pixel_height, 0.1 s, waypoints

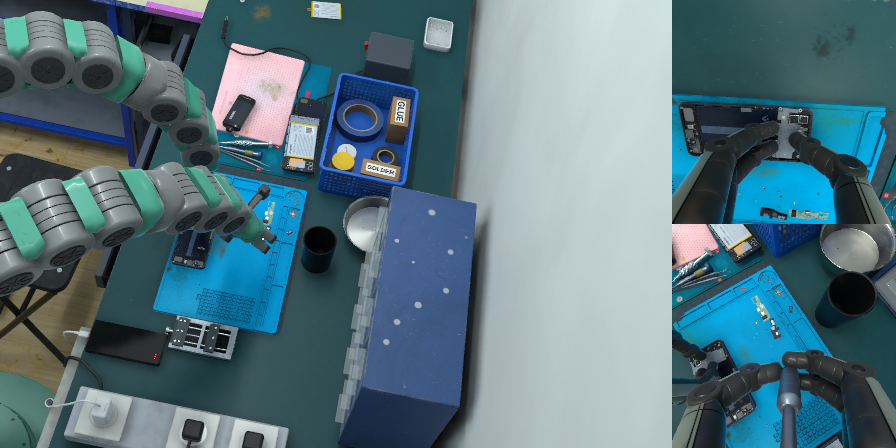R 15 1415 859, 26 91 34, 79 0 -62, 0, tips 0 -10 130, 12 6 131, -12 9 131. L -102 1499 956, -1 100 -2, 16 2 99, 10, tips 0 14 145, 12 -13 147, -12 -13 147. Camera 1531, 11 84 53, 99 -13 0

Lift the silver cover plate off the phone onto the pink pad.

R253232115501502499499t500502498i500498499m500496498 L199210031500500500504t500503500i500497500m500497500
